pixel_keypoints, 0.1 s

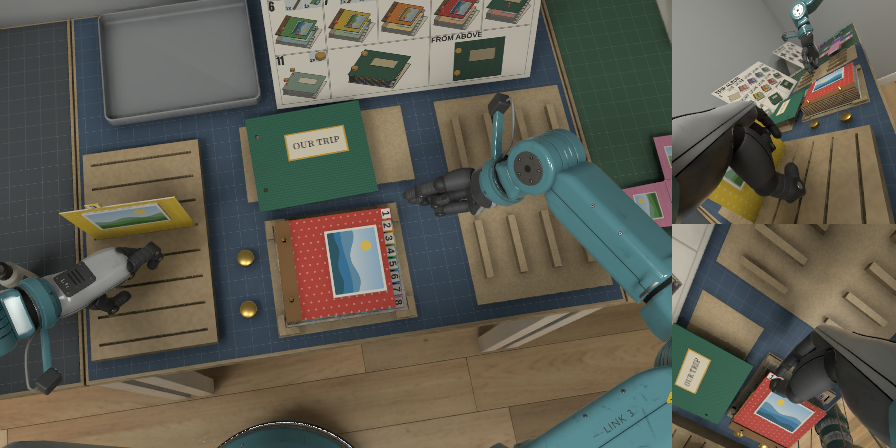R 114 -38 953, -91 10 40, 42 28 86, 0, tips 15 35 124, 16 57 125, 6 44 74. L -266 78 915, 30 12 95, -67 73 12, 27, tips 16 -18 107, 16 -77 107, 6 -43 74. Base. Camera 979, 0 -30 -95

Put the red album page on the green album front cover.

R660445502574457500580464504t500498501i500503500m500500500 L251576500298599500317566500t500501500i500500500m500500500
